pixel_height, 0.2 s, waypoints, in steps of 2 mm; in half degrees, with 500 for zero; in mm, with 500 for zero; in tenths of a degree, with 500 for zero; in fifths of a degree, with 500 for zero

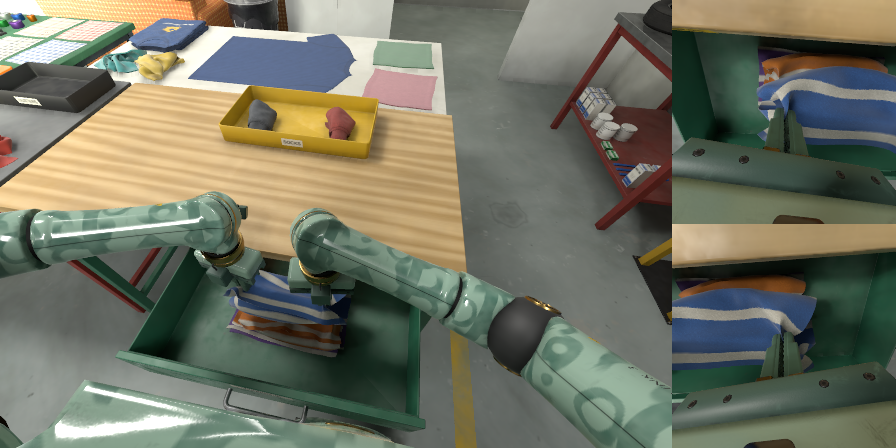R -24 546 236, 0 100 -1, 100 0 -3, 3. L -192 548 271, 0 100 -1, 94 0 -35, 3. Base. Head 10 52. Camera 1406, 0 79 62, 100 0 0

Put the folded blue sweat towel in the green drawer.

R324303417501500500497 L246288417501500500498 B500500500
